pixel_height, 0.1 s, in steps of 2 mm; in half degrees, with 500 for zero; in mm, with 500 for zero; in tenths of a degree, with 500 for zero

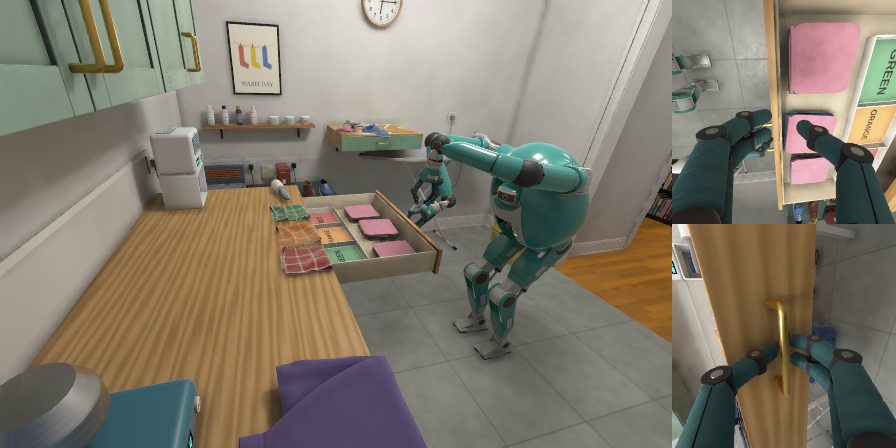R 360 641 1312, -86 46 -23, 44 89 12, 11, tips 0 -15 144, 12 13 146, -12 13 146. L 364 454 1146, -12 99 6, -98 -10 -19, 27, tips 0 23 145, 12 -21 147, -12 -21 147. Base. Camera 1433, 1 44 90, 100 -3 0

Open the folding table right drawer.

R405223397500500500518t500490501i500508500m500508500 L421200490500500500501t500500500i500500500m500500500 B500500500
